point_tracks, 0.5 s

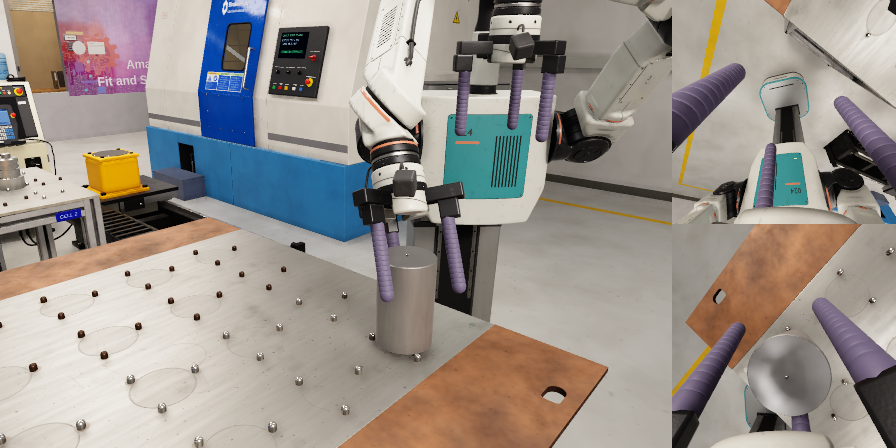R 99 82 634, 12 98 -18, -73 -3 -68, 90. L 253 -145 764, 0 94 33, -100 1 -2, 116. Camera 378, 0 -95 -32
0: (399.9, 195.9, 0.655)
1: (440.2, 286.4, 0.671)
2: (384.8, 291.4, 0.596)
10: (512.3, 42.3, 0.725)
11: (458.4, 127.3, 0.762)
12: (548.0, 126.7, 0.766)

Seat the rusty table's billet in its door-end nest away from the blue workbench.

0: (399.9, 199.6, 0.658)
1: (437.4, 289.7, 0.672)
2: (387.5, 294.9, 0.604)
10: (512.4, 42.1, 0.725)
11: (458.6, 127.0, 0.763)
12: (548.1, 126.4, 0.766)
